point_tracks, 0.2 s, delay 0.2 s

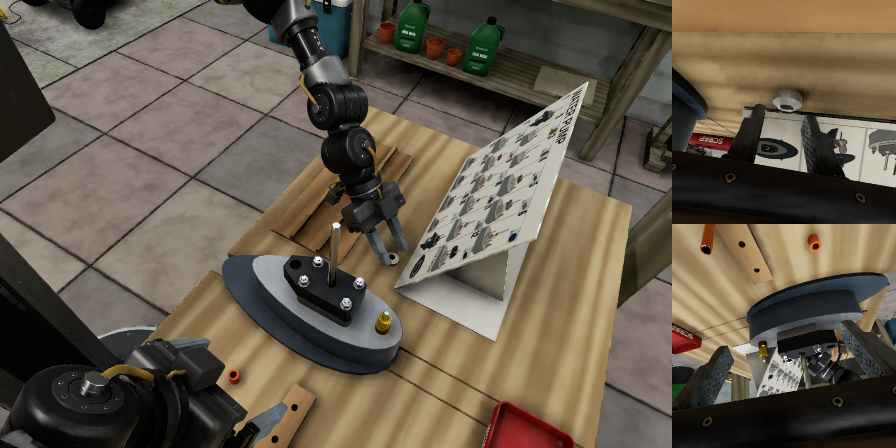R -112 173 467, 31 16 94, -80 -49 35, 110. L 108 52 790, 42 86 29, 73 -51 46, 37. Base. Camera 1468, 5 -63 -77
0: (158.2, 406.2, 0.354)
1: (278.3, 416.6, 0.444)
2: (194.7, 344.4, 0.489)
10: (367.2, 194.5, 0.756)
11: (402.4, 242.6, 0.803)
12: (382.0, 259.0, 0.777)
base: (0.000, 0.000, 0.000)

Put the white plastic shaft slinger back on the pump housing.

0: (158.4, 406.1, 0.354)
1: (278.4, 416.6, 0.444)
2: (194.7, 344.4, 0.489)
10: (365.5, 199.0, 0.767)
11: (399.8, 246.6, 0.814)
12: (380.6, 262.1, 0.788)
